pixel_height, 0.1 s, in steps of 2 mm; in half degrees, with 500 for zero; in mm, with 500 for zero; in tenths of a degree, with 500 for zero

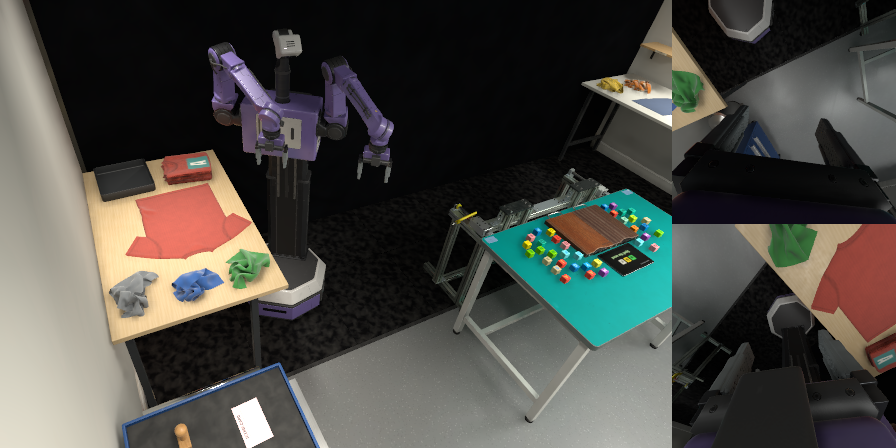R -175 1005 1522, 0 100 1, -99 0 12, 94. L 223 978 1430, 0 100 1, 99 0 -12, 94. Base. Camera 2219, 5 65 76, 100 -8 0

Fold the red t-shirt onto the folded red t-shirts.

R271160609499500500500 L372174622499500500500 B499500490
